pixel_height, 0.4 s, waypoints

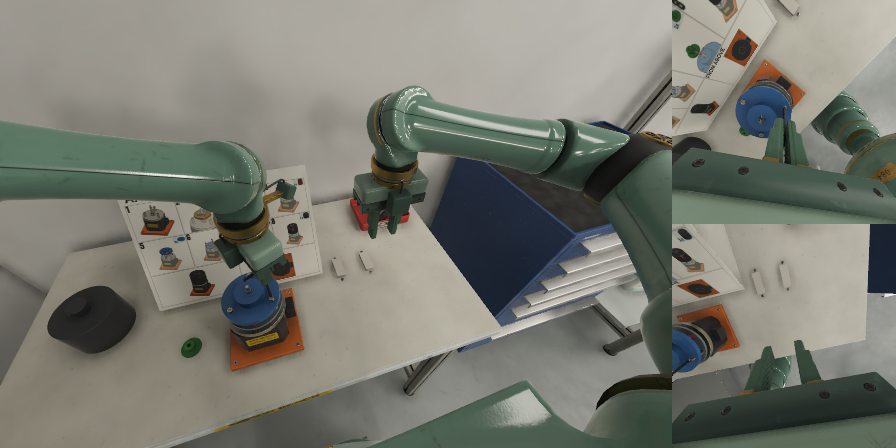R 88 365 340, 0 100 0, 96 0 28, 30. L -126 388 251, 0 100 0, 67 0 -75, 4. Base. Camera 628, 0 72 70, 100 0 0

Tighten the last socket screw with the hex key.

R381228263500500499500 L262275240500397500496 B500500499
